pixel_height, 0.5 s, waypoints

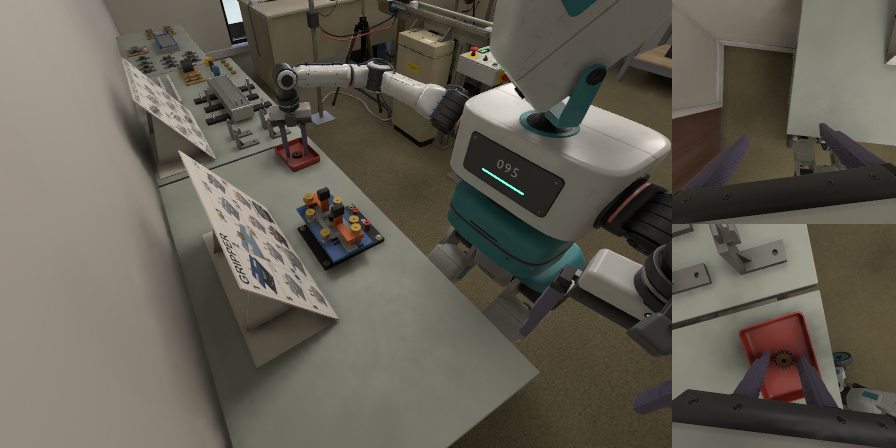R -168 631 938, 0 100 0, 99 0 12, 50. L 303 444 153, 0 100 0, -70 0 71, 128. Base. Camera 651, -4 73 68, 100 5 0

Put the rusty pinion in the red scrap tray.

R294139071500500500530 B500500500
